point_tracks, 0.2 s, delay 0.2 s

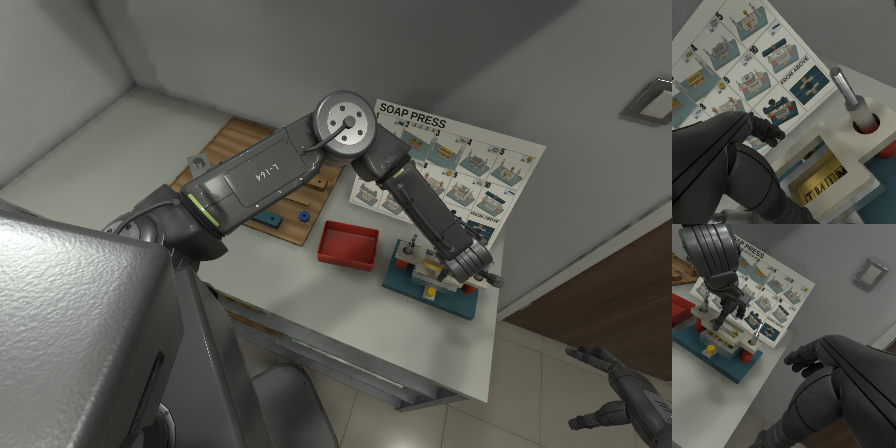R 356 242 460, -25 37 90, 32 -85 43, 81, tips 13 -10 103, 18 89 104, 3 90 105, -11 90 102, -24 88 86. L 253 82 720, -6 55 83, -38 76 -53, 81, tips 13 10 103, 20 -89 104, 6 -90 105, -8 -34 56, -18 -33 50. Base. Camera 753, 4 -55 -83
0: (674.0, 397.2, 0.352)
1: (575.3, 424.1, 0.438)
2: (574.1, 351.3, 0.482)
3: (0.013, -0.010, 0.103)
4: (0.018, 0.089, 0.104)
5: (0.003, 0.090, 0.105)
6: (-0.011, 0.090, 0.102)
7: (-0.024, 0.088, 0.086)
10: (465.1, 231.4, 0.619)
11: (439.5, 277.0, 0.693)
12: (448.0, 241.4, 0.746)
13: (0.013, 0.010, 0.103)
14: (0.020, -0.089, 0.104)
15: (0.006, -0.090, 0.105)
16: (-0.008, -0.034, 0.056)
17: (-0.018, -0.033, 0.050)
base: (0.000, 0.000, 0.000)

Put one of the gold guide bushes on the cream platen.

0: (673.8, 396.9, 0.352)
1: (575.1, 423.9, 0.438)
2: (573.9, 351.2, 0.482)
10: (437.7, 198.2, 0.599)
11: (414.0, 248.5, 0.673)
12: (429.5, 215.8, 0.723)
13: (0.013, 0.009, 0.103)
14: (0.020, -0.088, 0.104)
16: (-0.008, -0.034, 0.055)
17: (-0.017, -0.033, 0.050)
